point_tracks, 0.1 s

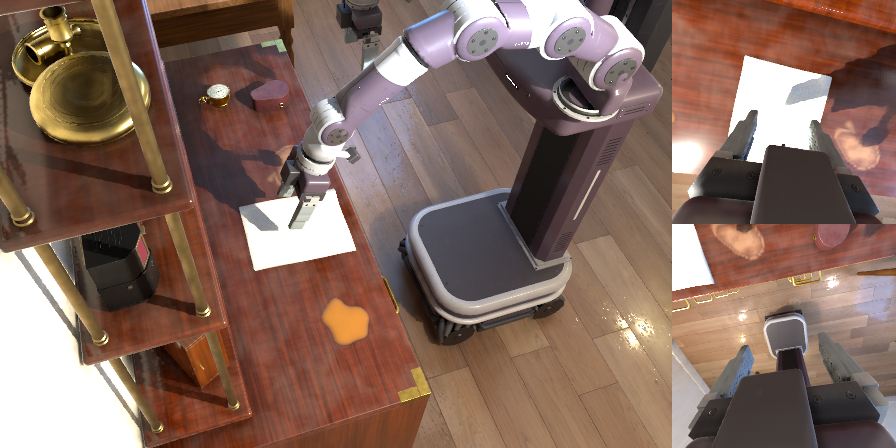R 48 -345 1313, -1 58 81, -31 -77 55, 94. L -87 -33 1264, -36 63 69, -31 -78 55, 72. Camera 1926, 1 -59 -81
0: (361.2, 0.3, 1.216)
1: (368.3, 69.9, 1.282)
2: (349.7, 34.2, 1.345)
10: (310.9, 163.3, 1.181)
11: (283.9, 188.4, 1.289)
12: (296.8, 224.6, 1.238)

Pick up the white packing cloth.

0: (361.1, 0.3, 1.216)
1: (368.1, 69.9, 1.282)
2: (349.6, 34.3, 1.345)
10: (311.5, 165.8, 1.185)
11: (284.6, 190.5, 1.293)
12: (297.4, 226.7, 1.243)
